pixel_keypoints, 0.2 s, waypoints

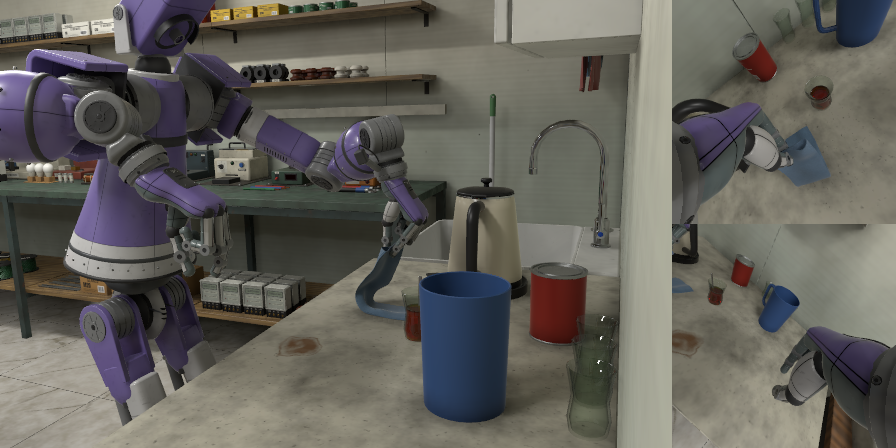R -178 57 816, 4 98 20, 97 1 -23, 11, tips 15 28 124, 15 65 125, 7 43 74, -10 40 66. L 108 49 1191, -32 89 33, -86 -42 29, 0, tips 15 -39 125, 17 -52 126, 6 -45 63, -10 -43 55. Camera 415, -4 -98 -20

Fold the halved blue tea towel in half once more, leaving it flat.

R359429500t500500500i499500500m500500500r500500500 L587467496556543498565550498t502475490i504526488m500500501r500501501
